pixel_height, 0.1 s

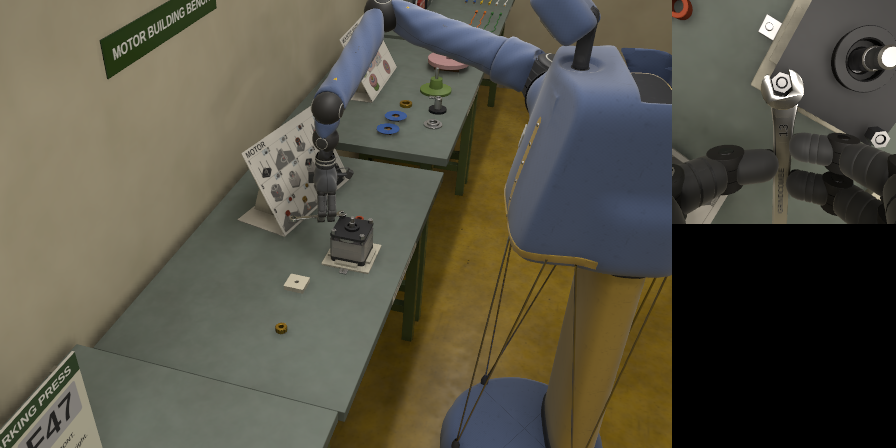R -38 1199 1804, -2 100 -2, 13 -1 -99, 6, tips 0 -16 159, 15 13 160, -15 13 161. Base. Camera 1319, 0 56 83, 100 0 0

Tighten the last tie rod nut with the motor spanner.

R324216115494500498494t500511493i500490495m500491495 B500500500
